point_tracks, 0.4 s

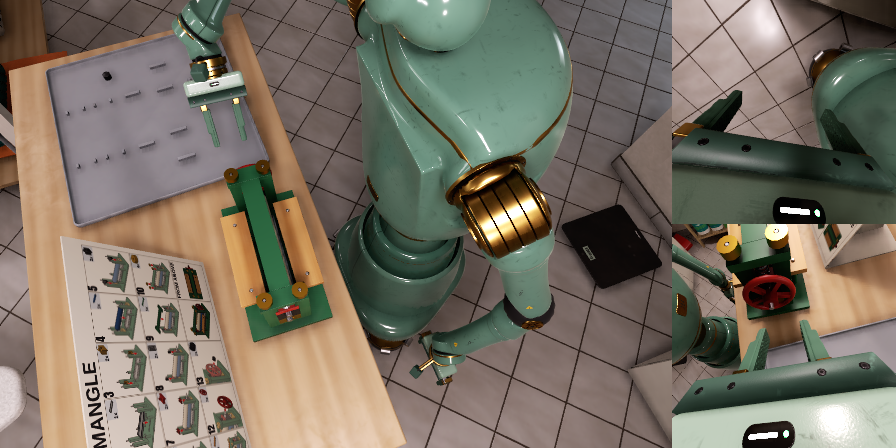R -216 -175 928, 19 91 37, -95 27 -17, 44. L 271 388 1300, -1 42 91, -35 -85 39, 110. Base. Camera 1765, 1 -42 -91
0: (211.2, 75.6, 0.884)
1: (244.0, 132.7, 0.934)
2: (212.9, 140.3, 0.923)
10: (439.7, 352.9, 1.191)
11: (420.7, 338.3, 1.326)
12: (440.5, 382.6, 1.275)
base: (0.000, 0.000, 0.000)

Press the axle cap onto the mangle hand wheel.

0: (175.3, 51.0, 0.887)
1: (203.6, 105.9, 0.976)
2: (169.3, 112.4, 0.949)
10: (439.7, 352.9, 1.191)
11: (420.7, 338.2, 1.326)
12: (440.5, 382.6, 1.274)
